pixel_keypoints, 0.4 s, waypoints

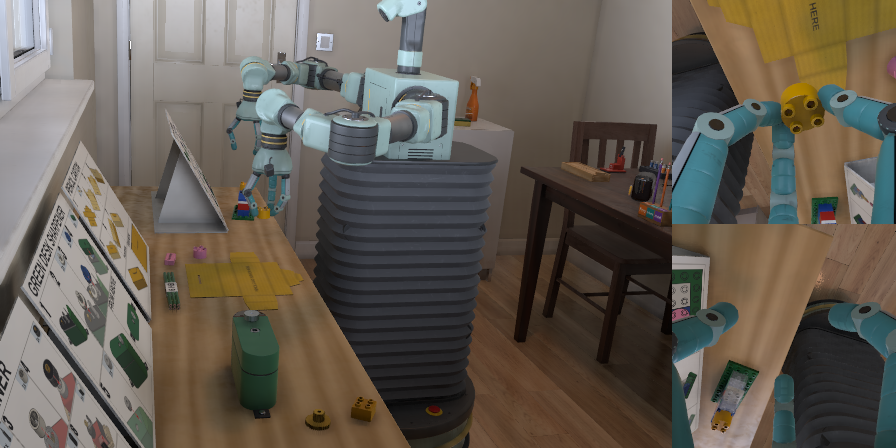R -276 -244 2283, -10 94 32, 99 8 6, 76, tips 0 -46 147, 39 23 146, -40 23 147. L -157 -34 1696, -9 96 28, -87 7 -50, 19, tips 0 37 147, 8 -4 146, -6 -4 146. Base. Camera 598, 7 -95 -29

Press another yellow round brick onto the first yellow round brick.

R415328500397382500429386500t500500499i500500500m500500500 L429379595422447597431447590t500482494i493511494m506512494 B500500500
